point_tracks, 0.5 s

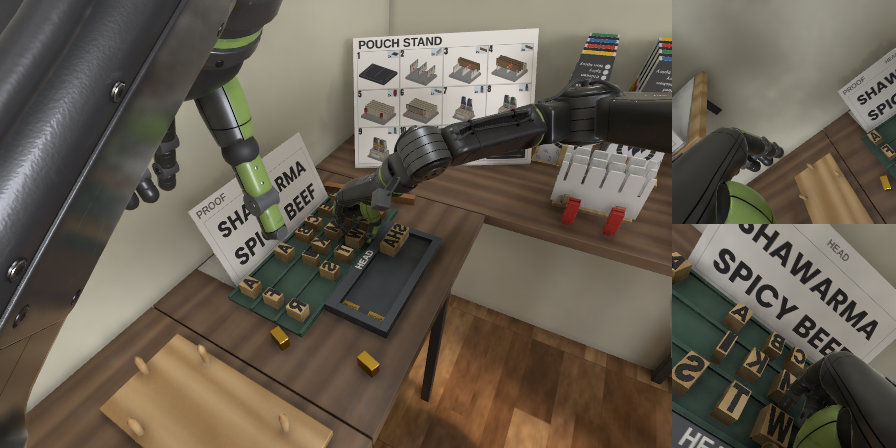R 38 16 731, 3 75 66, -85 -33 41, 19, tips 15 24 124, 16 71 125, 7 44 74, -10 40 66, -21 39 59. L -93 -18 283, 7 77 64, 85 29 -44, 96, tips 15 12 123, 21 -106 124, 4 -106 125, -13 -107 122, -28 -104 102. Base. Camera 514, -7 -77 -64
0: (355.9, 179.5, 0.652)
1: (364.3, 235.1, 0.723)
2: (346.4, 228.1, 0.739)
3: (0.015, 0.024, 0.124)
4: (0.016, 0.071, 0.125)
5: (0.007, 0.044, 0.074)
6: (-0.010, 0.040, 0.066)
7: (-0.021, 0.039, 0.059)
10: (147.4, 18.7, 0.207)
11: (270.3, 221.9, 0.258)
12: (158.2, 180.0, 0.309)
13: (0.015, 0.012, 0.123)
14: (0.021, -0.106, 0.124)
15: (0.004, -0.106, 0.125)
16: (-0.013, -0.107, 0.122)
17: (-0.028, -0.104, 0.102)
base: (0.000, 0.000, 0.000)

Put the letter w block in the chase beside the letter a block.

0: (355.6, 179.8, 0.652)
1: (362.9, 234.9, 0.724)
2: (347.4, 228.9, 0.738)
3: (0.015, 0.027, 0.124)
4: (0.015, 0.069, 0.125)
5: (0.006, 0.044, 0.073)
6: (-0.010, 0.040, 0.067)
7: (-0.021, 0.039, 0.060)
10: (147.5, 18.9, 0.207)
11: (270.4, 221.8, 0.258)
12: (158.3, 180.0, 0.309)
